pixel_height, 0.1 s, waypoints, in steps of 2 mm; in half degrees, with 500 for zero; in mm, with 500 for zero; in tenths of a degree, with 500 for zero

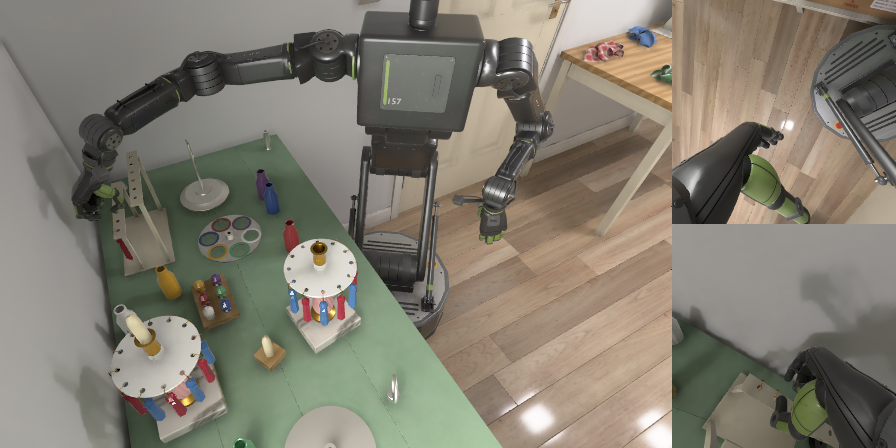R -564 697 693, 16 98 7, -91 18 -37, 12, tips 17 28 107, 17 66 108, 7 43 74, -10 40 66, -22 39 60. L 455 931 889, 17 62 76, -11 -76 64, 96, tips 15 12 123, 21 -106 124, 4 -106 125, -13 -107 122, -28 -104 102. Base. Camera 1630, -1 73 69, 100 1 0

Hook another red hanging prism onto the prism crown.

R114219452500500499501t500500500i500500500m500500499r500501499l500500500 L481220349499501501500 B500500500
